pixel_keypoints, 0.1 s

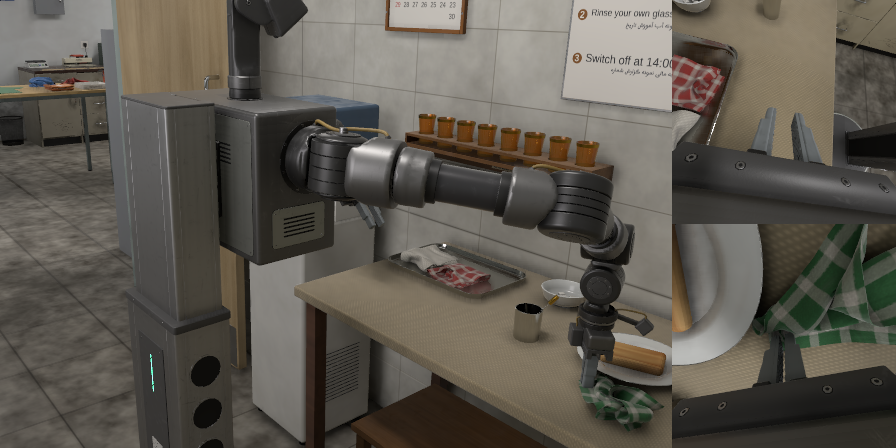R 491 304 1290, -2 95 31, -15 30 -94, 5. L 101 -4 1684, 43 85 -30, -78 18 -60, 21. Base. Camera 689, 2 -95 -31

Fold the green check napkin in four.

R757651500747730497750737501 L517438500 B500500500
